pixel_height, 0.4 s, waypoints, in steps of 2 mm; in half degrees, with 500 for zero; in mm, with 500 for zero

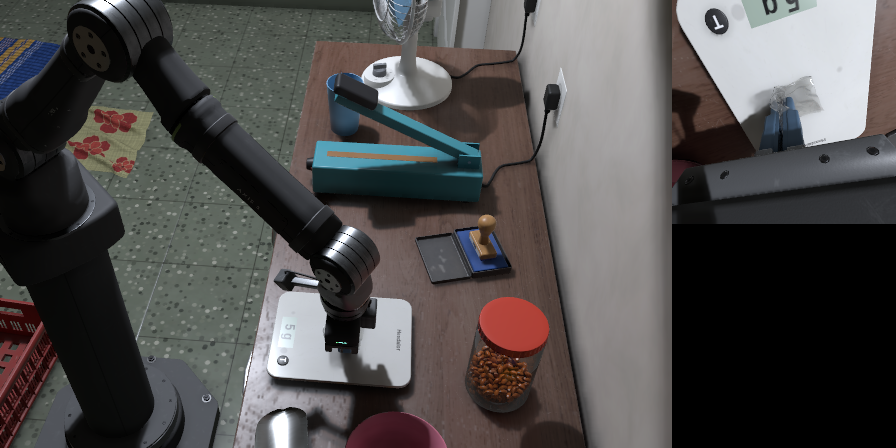R 18 904 665, 1 99 14, 10 -15 98, 2. Camera 1759, 0 70 72, 100 0 0

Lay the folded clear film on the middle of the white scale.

R345343426483500502503
